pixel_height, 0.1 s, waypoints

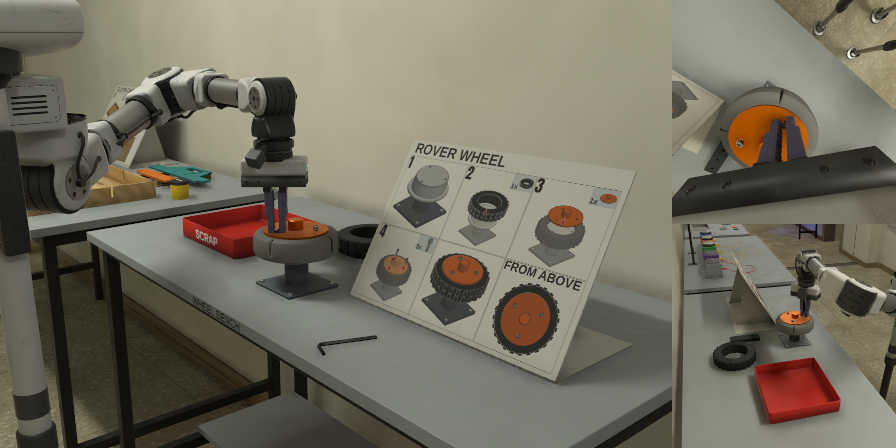R -106 316 1202, 1 100 0, -100 1 6, 8. Base. Camera 438, 0 25 97, 100 0 0

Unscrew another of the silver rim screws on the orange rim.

R275224122500464500492 B500500500
